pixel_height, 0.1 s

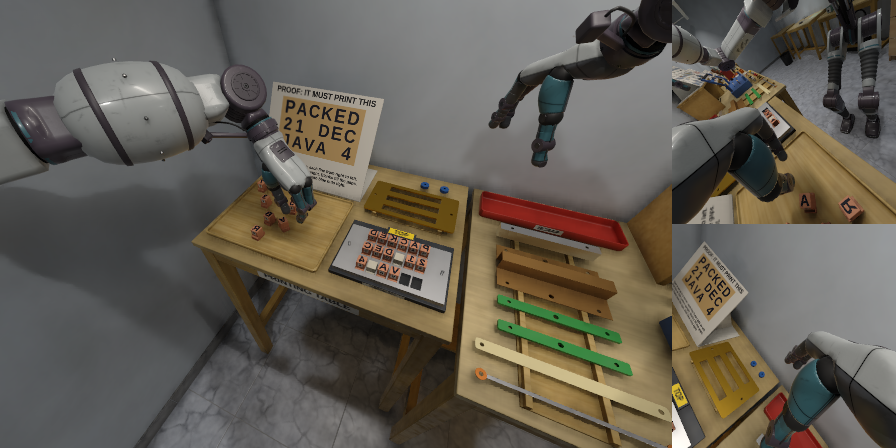R 343 236 459, 0 100 0, -5 0 100, 119, tips 21 -14 152, 30 130 154, 6 130 154. L -98 405 432, 1 100 0, -80 1 60, 12, tips 21 -35 153, 23 -80 155, 9 -54 93. Base. Head -3 46. Camera 490, 0 72 70, 100 0 0

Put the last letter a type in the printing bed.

R517136254500500500500t500500500i500500500m500500500 L285208083500518502501t500500500i500500500m500500500 B500500500
